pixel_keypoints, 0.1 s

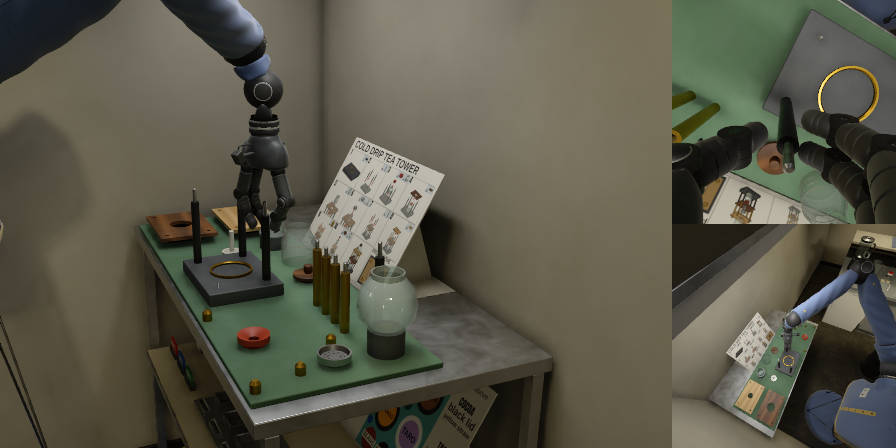R -143 -10 1557, -1 95 30, -75 -21 63, 27, tips 0 -25 177, 15 24 178, -15 24 178. Base. Camera 643, 1 -95 -31

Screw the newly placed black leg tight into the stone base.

R429406501439493506421490495t500501500i500500500m500500500 B500500500
